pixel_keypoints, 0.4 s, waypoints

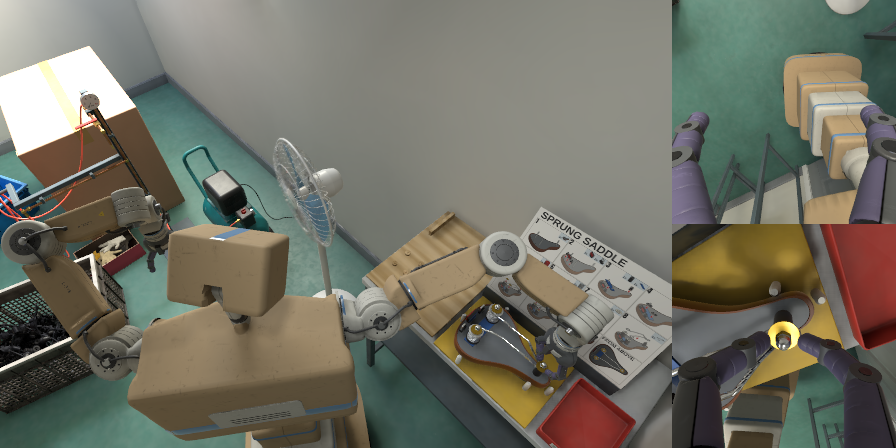R 545 365 1049, 7 64 77, 21 74 -63, 23, tips 0 -20 146, 0 20 147. L -455 118 1158, 6 63 77, 99 -14 3, 126, tips 0 75 146, 0 -74 147. Base. Camera 1203, -7 -63 -77

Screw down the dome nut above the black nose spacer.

R723679501699702493713711508t500500500i500501499 L326522500367554500317565500 B500500500
